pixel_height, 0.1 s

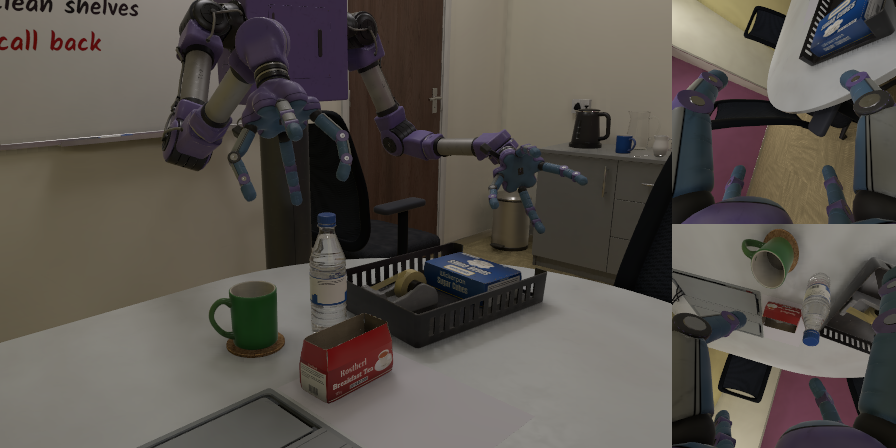R -66 178 946, 24 84 -50, 97 -17 18, 135, tips 0 -82 179, 146 0 157, 0 73 179, -146 0 158. L 492 303 1398, 11 29 -95, -97 24 -4, 195, tips 0 110 179, 110 0 179, 0 -110 179, -110 0 179. Camera 456, 0 26 97, 100 2 0

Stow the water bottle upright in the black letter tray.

R307178277499484508483t500508500i500500500m500488500r499500500 L537191153
